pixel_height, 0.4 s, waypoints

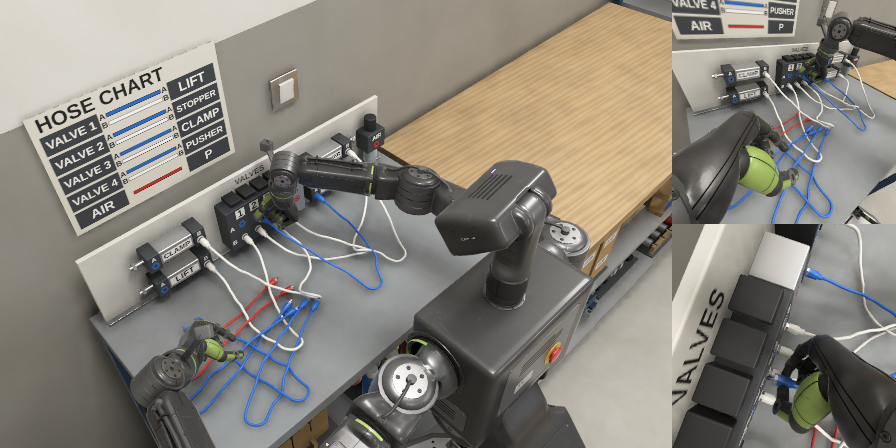R -223 1045 1083, -69 72 -11, 59 64 49, 3, tips 16 33 107, 19 57 109, 7 45 63, -10 43 55, -22 42 50. L -231 964 662, 60 74 31, 46 0 -89, 14, tips 15 -27 125, 15 -68 125, 6 -44 75, -10 -40 66, -21 -39 59. Base. Camera 1147, -3 70 72, 100 4 0

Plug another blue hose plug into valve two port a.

R261222103500500500497t502510495i502490494m500501499r500500500l500499501 L233345184500500500499t500500500i500500501m500500500r500500500l500500500 B500500500
